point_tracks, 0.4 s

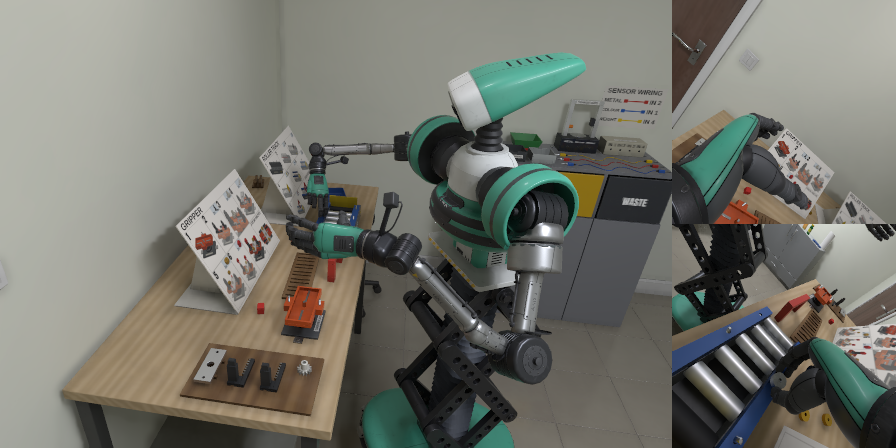R -52 -45 1720, -4 89 46, 10 46 -88, 22, tips 17 28 124, 23 64 125, 6 65 124, -10 40 64, -21 39 58. L -41 -13 1007, -36 -35 86, 93 -12 34, 96, tips 15 12 123, 21 -106 124, 4 -106 125, -13 -107 122, -28 -104 102. Base. Camera 1686, 3 -88 -47
0: (321.7, 180.3, 1.665)
1: (320.5, 208.2, 1.738)
2: (321.3, 213.1, 1.702)
3: (0.017, 0.028, 0.124)
4: (0.023, 0.064, 0.125)
5: (0.006, 0.065, 0.124)
6: (-0.010, 0.040, 0.064)
7: (-0.021, 0.039, 0.058)
10: (336.5, 238.0, 0.904)
11: (341.1, 213.9, 1.027)
12: (290.0, 220.2, 0.987)
13: (0.015, 0.012, 0.123)
14: (0.021, -0.106, 0.124)
15: (0.004, -0.106, 0.125)
16: (-0.013, -0.107, 0.122)
17: (-0.028, -0.104, 0.102)
base: (0.000, 0.000, 0.000)

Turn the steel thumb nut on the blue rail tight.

0: (321.7, 180.2, 1.664)
1: (322.3, 209.3, 1.730)
2: (320.2, 211.8, 1.710)
3: (0.017, 0.047, 0.118)
4: (0.023, 0.056, 0.122)
5: (0.006, 0.057, 0.122)
6: (-0.009, 0.040, 0.060)
7: (-0.021, 0.039, 0.054)
10: (336.4, 238.4, 0.903)
11: (341.0, 214.1, 1.027)
12: (290.0, 220.5, 0.987)
